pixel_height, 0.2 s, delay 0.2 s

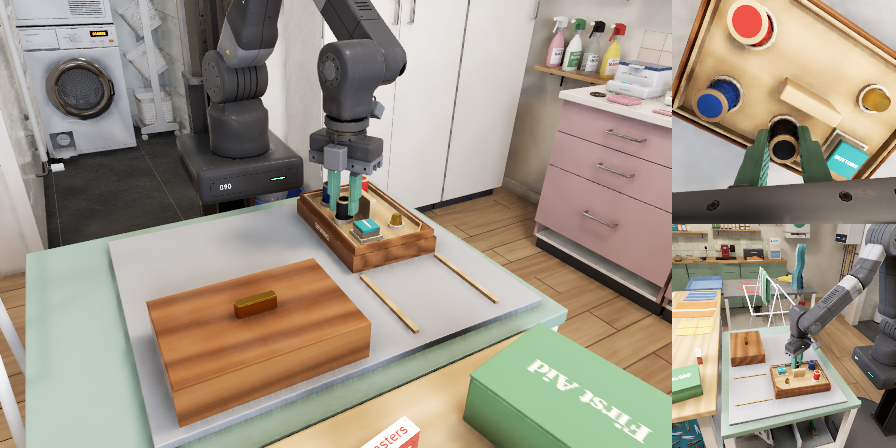R 21 362 734, 0 100 0, 87 0 -49, 24. Base. Camera 435, 1 48 88, 100 -2 0

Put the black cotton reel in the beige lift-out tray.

R343205071500500500515 B500500500
